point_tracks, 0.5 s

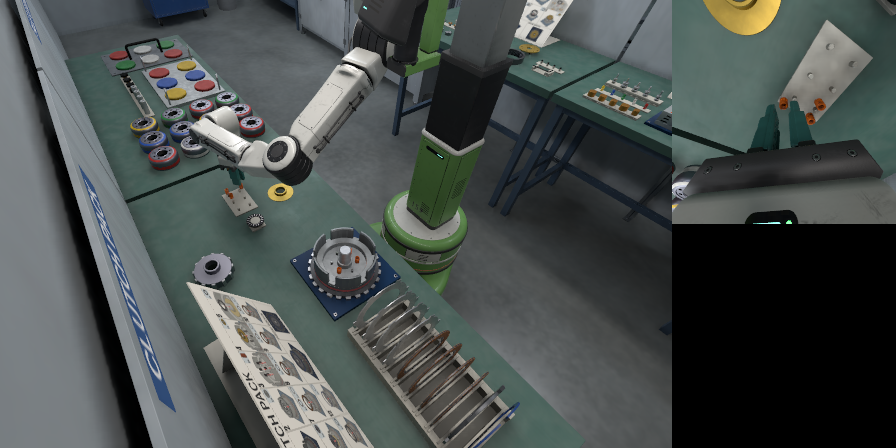R -335 -154 1211, 0 66 75, -25 73 -64, 19. Base. Camera 1721, 1 -66 -75
0: (229.8, 149.5, 1.120)
1: (239.9, 174.4, 1.223)
2: (235.1, 181.7, 1.198)
base: (0.000, 0.000, 0.000)

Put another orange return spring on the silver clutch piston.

0: (230.5, 151.1, 1.124)
1: (240.4, 175.8, 1.227)
2: (235.5, 183.0, 1.202)
